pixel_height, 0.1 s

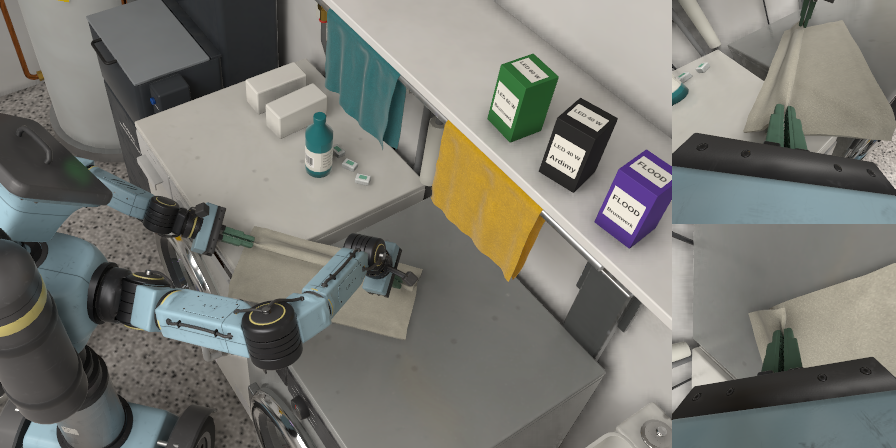R 184 1387 986, 41 87 27, -28 40 -87, 3. L -158 1389 1095, 93 37 -5, -20 40 -89, 4. Camera 1422, 3 77 64, 100 -3 0

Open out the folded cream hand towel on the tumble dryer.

R397278031497500501497 L249237030497498502496
